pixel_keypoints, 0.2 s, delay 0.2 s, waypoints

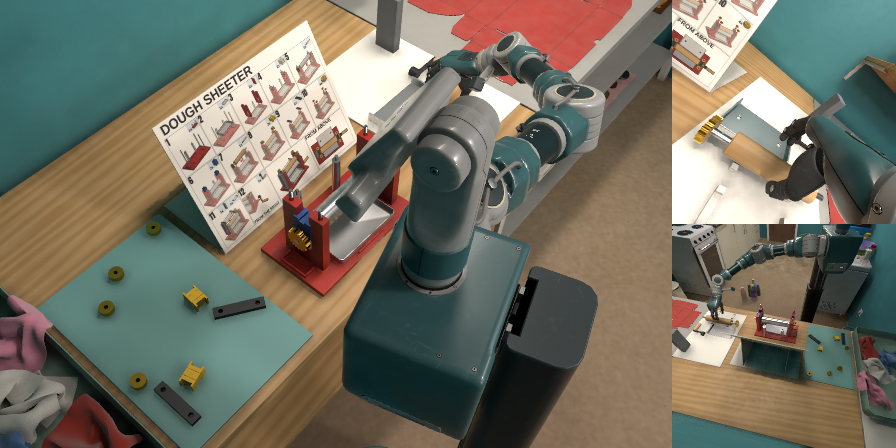R 250 -299 1653, -13 50 85, -75 -62 25, 64, tips 15 7 125, 24 86 125, 7 87 126, -10 41 66, -21 39 60. Base. Camera 1220, 0 -60 -80

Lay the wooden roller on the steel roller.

R621253506622324505591291506t500501500i500500500m500500500r500500500l500500500 B500500500
